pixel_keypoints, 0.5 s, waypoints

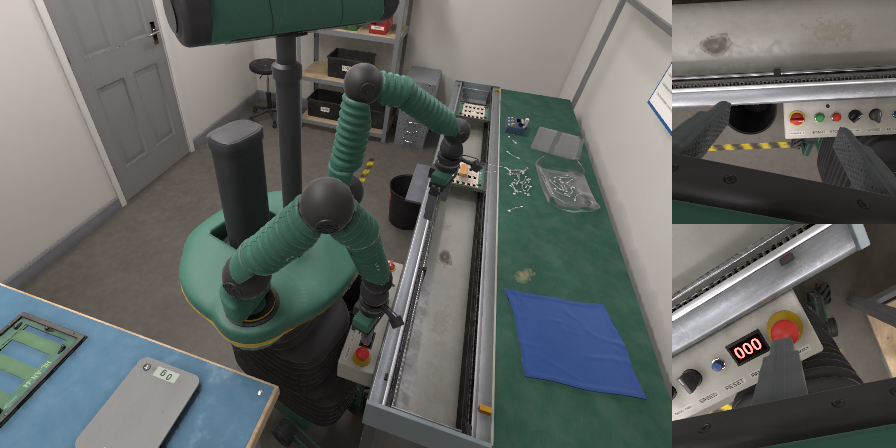R 85 322 1047, -4 75 66, -57 52 -63, 0. L 320 -57 1200, -4 75 66, -57 52 -63, 110. Base. Camera 1011, 4 -75 -66

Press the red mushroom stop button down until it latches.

R531652540529682540523693535 L607425500 B500500500
